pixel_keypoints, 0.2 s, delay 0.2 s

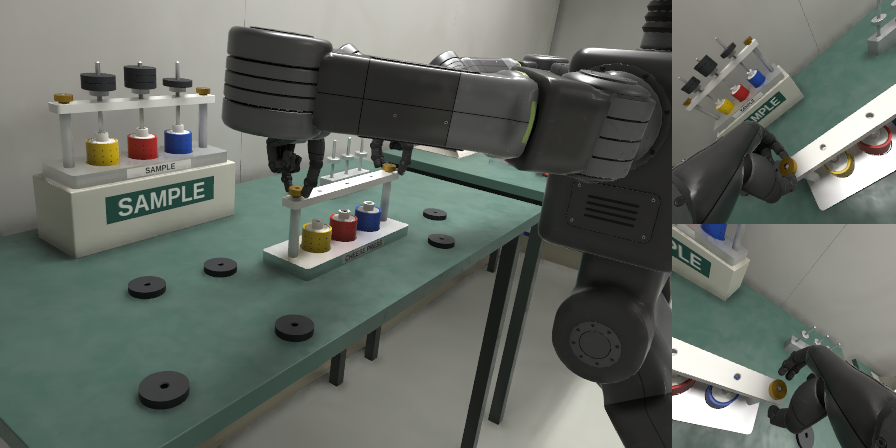R 115 -124 1162, -9 93 36, -65 -33 69, 46, tips 15 16 124, 23 77 125, 7 77 125, -10 40 66, -21 39 59. L -65 -63 937, -8 93 35, 77 28 -57, 13, tips 14 -27 124, 15 -66 126, 7 -45 69, -10 -42 61, -21 -41 55. Base. Camera 1272, 9 -93 -35

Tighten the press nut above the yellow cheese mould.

R561325500564416502543406498t500500500i500500500m499500500r500500500l501500500 L465337500465446504457442496t494486498i506513497m500500500r500500499l500500500 B500500500
